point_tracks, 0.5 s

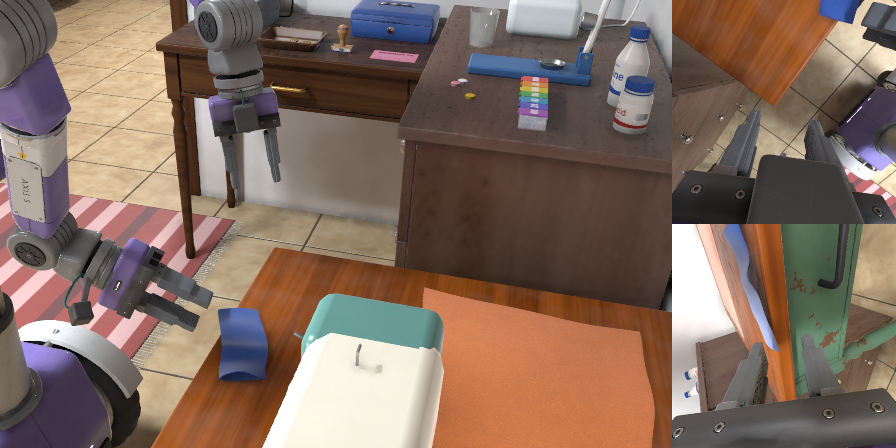R -194 118 1003, 87 46 20, -49 73 47, 38. L -120 -72 1078, 12 92 38, -98 18 -12, 50. Camera 1390, 3 -86 -51
0: (114.4, 269.6, 0.979)
1: (203.3, 294.0, 0.990)
2: (186.5, 322.0, 1.017)
10: (240.6, 95.1, 1.033)
11: (230.9, 178.5, 1.074)
12: (277.3, 170.7, 1.083)

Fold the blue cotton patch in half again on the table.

0: (133.7, 271.8, 0.977)
1: (220.9, 298.9, 0.990)
2: (206.9, 321.5, 1.012)
10: (240.8, 95.2, 1.033)
11: (231.0, 178.6, 1.074)
12: (277.4, 170.7, 1.083)
